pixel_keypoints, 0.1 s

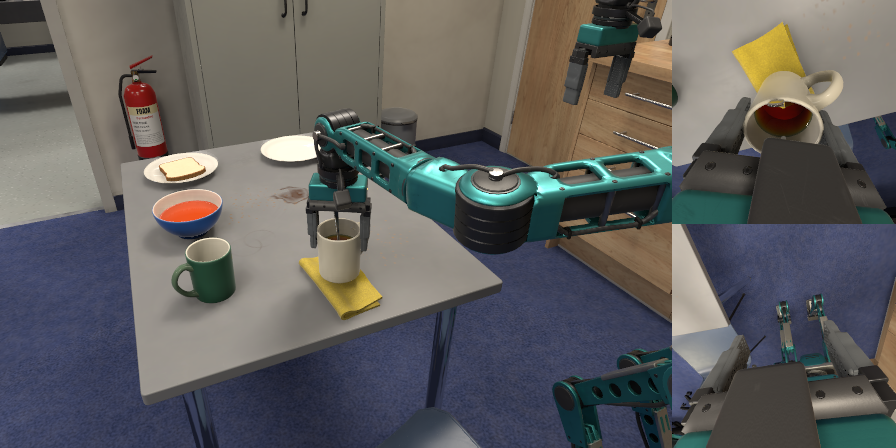R 487 -248 906, 1 85 52, 92 -21 32, 94. L 6 29 864, 1 85 53, 99 6 -11, 80. Camera 1307, -1 -85 -52

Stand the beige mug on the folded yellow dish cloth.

R771204500 L502437497527528498477523496
